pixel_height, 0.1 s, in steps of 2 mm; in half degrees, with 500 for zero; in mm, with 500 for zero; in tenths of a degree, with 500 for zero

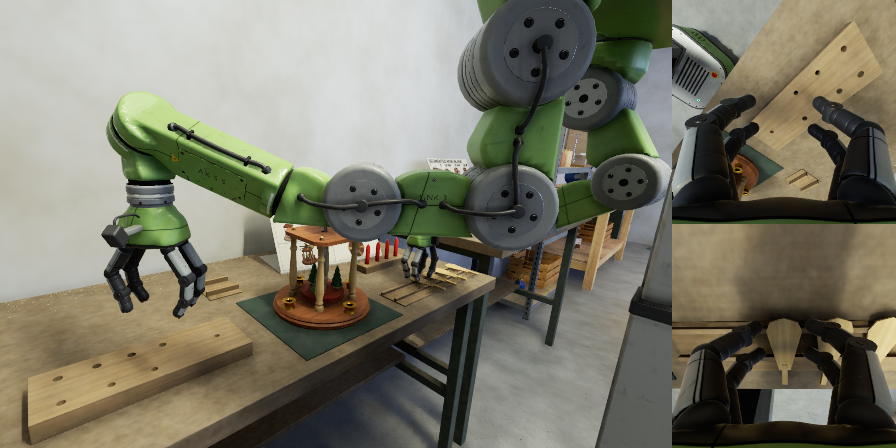R 271 367 976, -1 100 -2, 74 2 67, 46, tips 18 -31 146, 18 31 146, -18 31 146, -18 -31 146. L -256 240 472, 0 100 0, -100 0 9, 63, tips 19 39 146, 18 -39 147, -18 -39 147, -18 38 146. Base. Camera 1160, 1 22 97, 100 -5 0

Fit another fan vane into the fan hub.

R417276390500500500501t500500500i500500500m500499500r500500500 L159300460500500500499t500500500i500500500m500500500r500500500 B500500500
